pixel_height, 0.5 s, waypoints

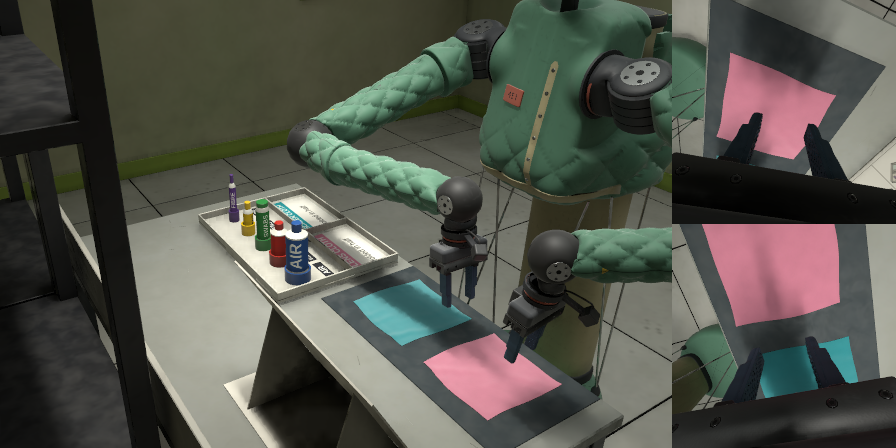R 255 759 1128, 7 99 -11, -86 1 -51, 50. L 340 755 957, -10 99 12, -77 0 -64, 50. Base. Camera 871, 0 47 88, 100 -1 0

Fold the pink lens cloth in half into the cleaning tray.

R472320078495501498500 L529367076502520501499 B500500500
